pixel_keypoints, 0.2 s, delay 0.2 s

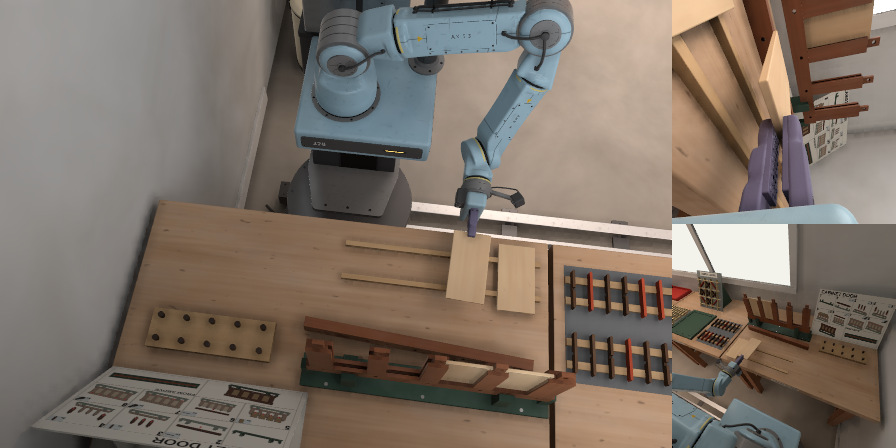R 297 18 1319, -18 92 -34, -3 -35 -94, 5. Base. Camera 1287, -2 -41 -91

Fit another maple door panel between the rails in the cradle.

R640421508633496506634491510 B500500500
